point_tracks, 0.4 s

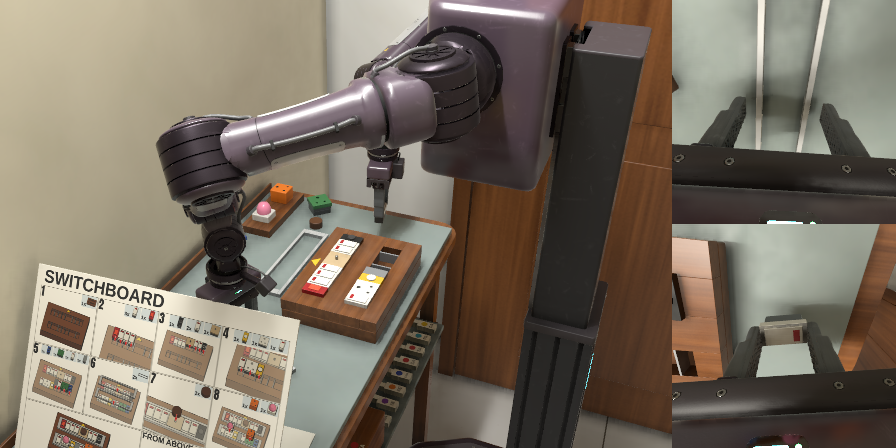R 97 -40 1634, 1 85 53, 22 -52 82, 44. L -180 195 1342, 2 85 53, -65 41 -63, 74. Base. Camera 935, -1 -85 -53
0: (381.6, 154.9, 1.570)
1: (377.6, 212.1, 1.608)
2: (382.5, 197.3, 1.660)
10: (227.3, 278.5, 1.278)
11: (213.5, 346.8, 1.313)
12: (252.7, 320.1, 1.372)
base: (0.000, 0.000, 0.000)

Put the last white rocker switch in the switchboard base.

0: (382.7, 153.6, 1.527)
1: (383.1, 211.3, 1.569)
2: (379.6, 198.1, 1.614)
10: (227.2, 278.5, 1.278)
11: (213.5, 346.8, 1.313)
12: (252.6, 320.1, 1.372)
